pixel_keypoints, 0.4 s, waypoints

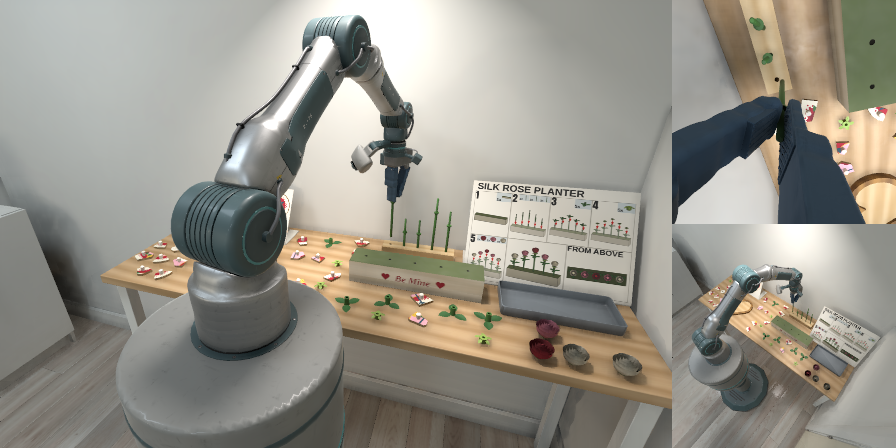R 178 -84 1120, 2 91 41, -76 28 -59, 5. Base. Camera 600, -2 -91 -41

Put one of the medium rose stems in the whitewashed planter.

R560409410559469412556471416 B500500500
